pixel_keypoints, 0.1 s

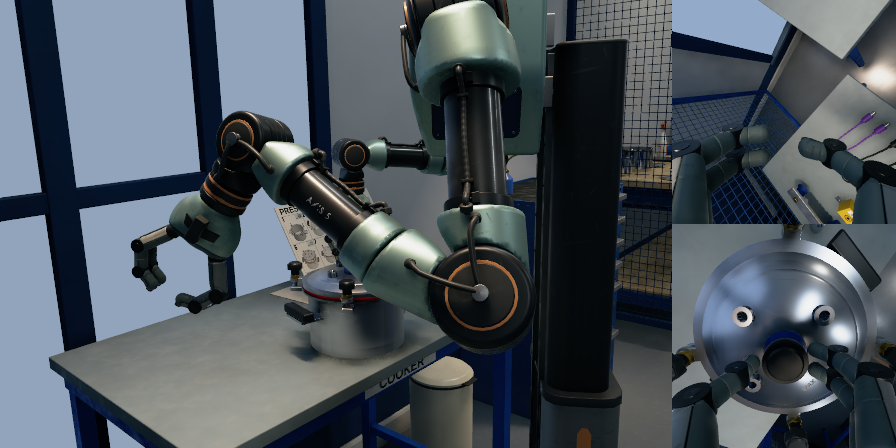R 40 75 1359, 4 98 21, 98 0 -22, 49, tips 0 -33 146, 12 32 147, -12 32 146. L -220 92 767, -54 80 28, 82 57 -5, 25, tips 0 22 130, 12 -20 131, -12 -20 130. Base. Camera 556, -4 -98 -20

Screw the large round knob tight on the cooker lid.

R515471500504547500529548501t500504500i500496500m500496500 L374495500t500501500i500500500m500500500 B500500500
